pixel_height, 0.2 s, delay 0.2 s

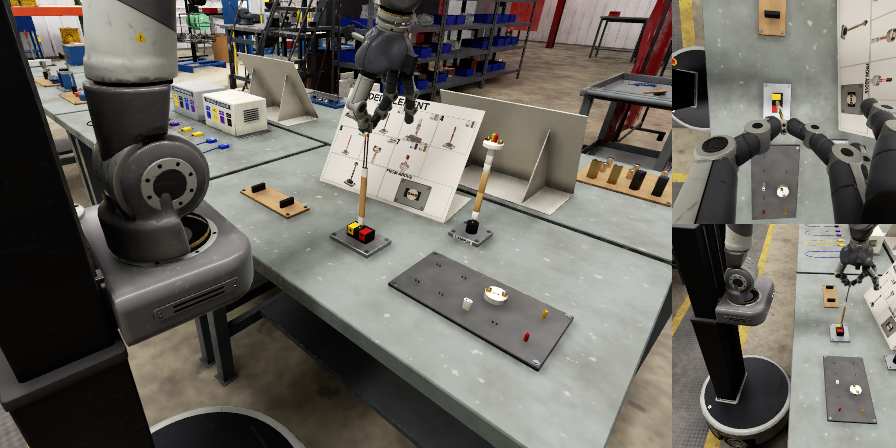R 74 211 795, -13 96 23, 71 -7 70, 4, tips 0 -15 176, 30 94 176, 0 12 178, -30 95 176. Camera 504, 1 50 87, 100 -2 0

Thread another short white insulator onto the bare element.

R367120290500500500496t500506498i500500500m500491496r500500500
